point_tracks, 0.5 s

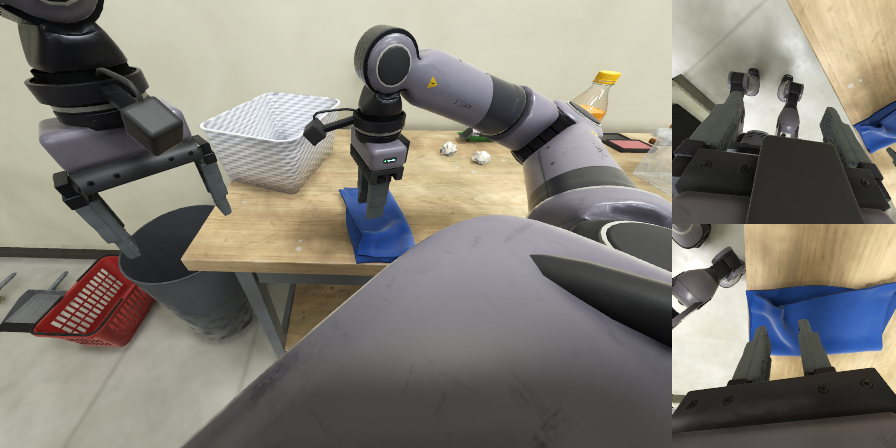R 60 -37 413, 2 73 69, -25 -66 71, 34. L -188 -3 281, 0 73 68, 73 -47 50, 94. Camera 352, 0 -73 -68
0: (375.9, 135.3, 0.331)
1: (374.8, 211.8, 0.394)
2: (363.9, 193.5, 0.432)
10: (112.8, 115.9, 0.199)
11: (223.7, 200.4, 0.309)
12: (121.2, 244.8, 0.252)

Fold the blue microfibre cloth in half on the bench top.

0: (351.1, 125.8, 0.396)
1: (364.5, 187.4, 0.469)
2: (341.6, 183.3, 0.486)
10: (113.3, 116.2, 0.199)
11: (223.8, 200.5, 0.310)
12: (121.6, 244.7, 0.253)
